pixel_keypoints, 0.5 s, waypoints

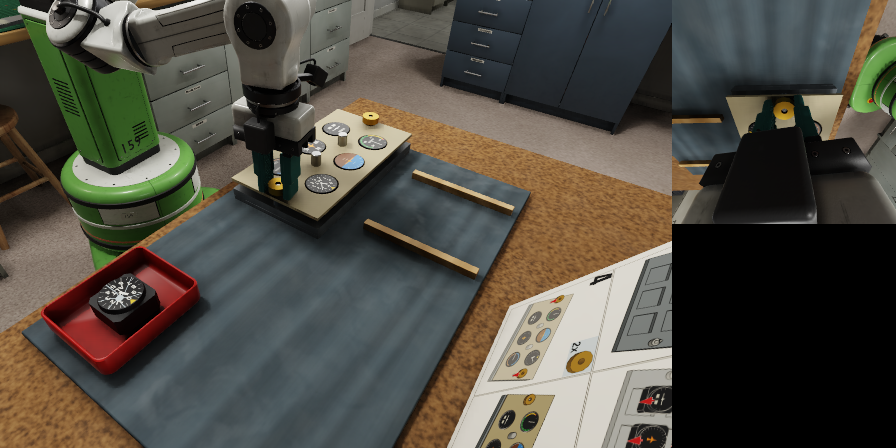R -83 -56 604, -4 75 66, -91 -30 28, 29. Camera 421, 4 -75 -66

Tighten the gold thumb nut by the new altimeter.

R437323501454448499430432503
